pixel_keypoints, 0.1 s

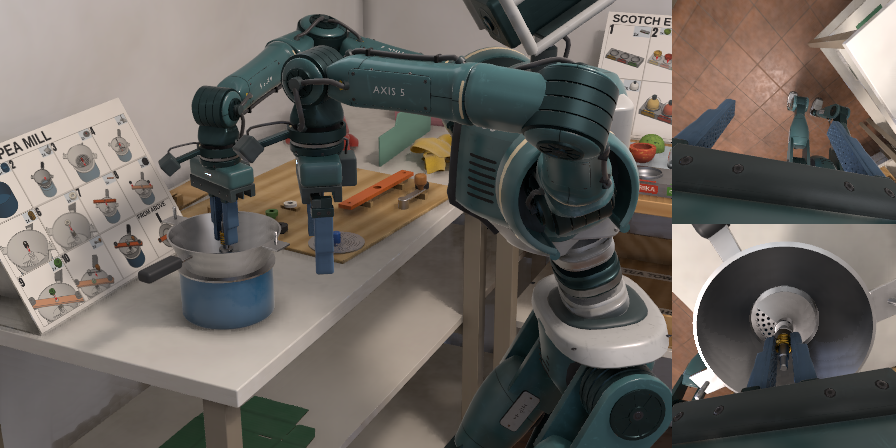R -175 16 1777, 3 93 37, -65 -26 71, 17. L -19 24 1359, 3 93 37, -10 -36 93, 110. Base. Camera 1658, -3 -93 -37

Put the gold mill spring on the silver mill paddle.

R385413501394521505386517498
